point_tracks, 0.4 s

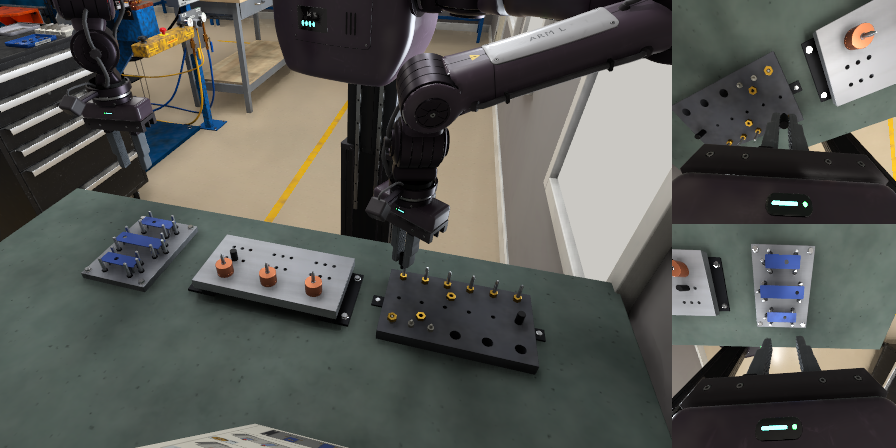R -388 -121 788, 0 79 62, -99 -10 13, 34. L 112 53 681, 1 79 61, -70 -44 57, 12. Base. Camera 571, 0 -79 -61
0: (112.8, 99.3, 0.714)
1: (146.8, 161.1, 0.785)
2: (120.8, 159.0, 0.792)
10: (410.2, 195.2, 0.607)
11: (395.0, 250.5, 0.690)
12: (410.1, 259.7, 0.672)
base: (0.000, 0.000, 0.000)

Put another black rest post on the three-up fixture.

0: (112.7, 99.5, 0.714)
1: (146.8, 161.2, 0.785)
2: (120.7, 159.0, 0.792)
10: (354.9, 184.7, 0.630)
11: (348.8, 241.0, 0.710)
12: (357.2, 246.4, 0.698)
